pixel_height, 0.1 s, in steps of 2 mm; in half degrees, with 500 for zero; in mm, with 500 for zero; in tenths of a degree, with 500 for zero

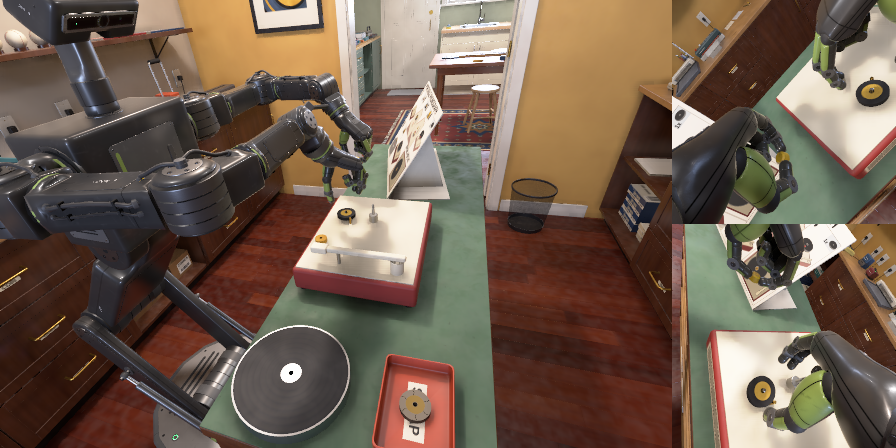R -16 395 744, 0 100 0, 85 0 52, 60, tips 14 9 124, 24 84 125, 6 84 125, -10 40 65, -22 40 59. L 25 385 903, 0 100 -1, -83 0 56, 4, tips 18 -33 106, 19 -60 108, 6 -44 65, -10 -42 58, -22 -41 52. Base. Camera 1377, -5 55 84, 100 9 0

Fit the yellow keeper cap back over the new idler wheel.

R342187499t500500500i500500500m500500500r500500500l501499501 L356161496500500500497t500497498i500505498m500500501r500500500l500500500 B500500500
